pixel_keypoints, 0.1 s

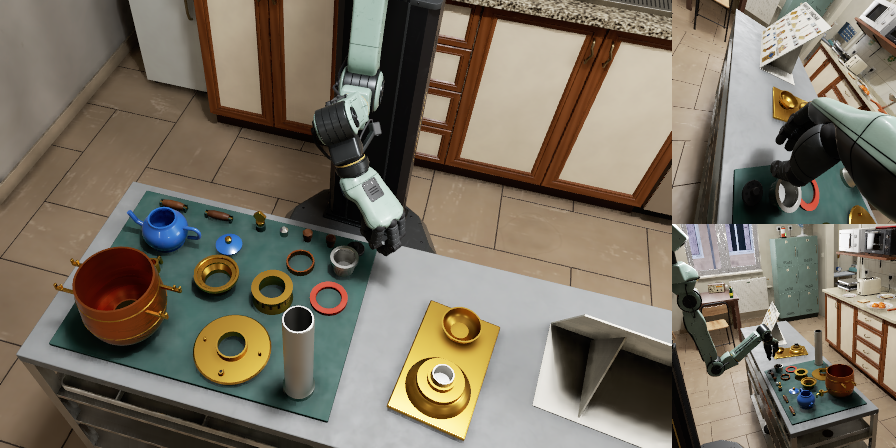R 85 26 1263, -4 64 77, 66 60 -46, 28, tips 19 32 148, 31 80 150, 8 79 149, -13 48 80. Base. Camera 1093, 4 -64 -77

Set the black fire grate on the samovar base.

R538453512525503509541518514t499500500i500500500m500500500r500500500 B500500500
